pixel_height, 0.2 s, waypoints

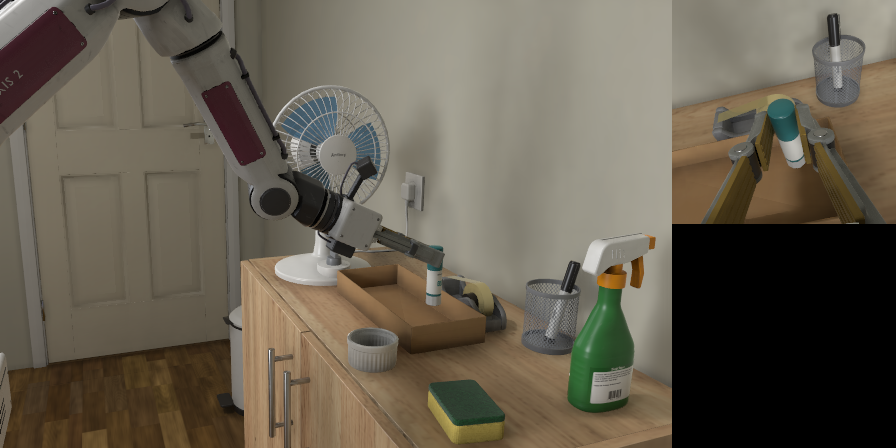R 149 269 966, 86 42 29, 33 -1 -94, 24. Camera 409, 0 22 97, 100 -1 0

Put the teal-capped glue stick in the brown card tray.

R422264121500499500476
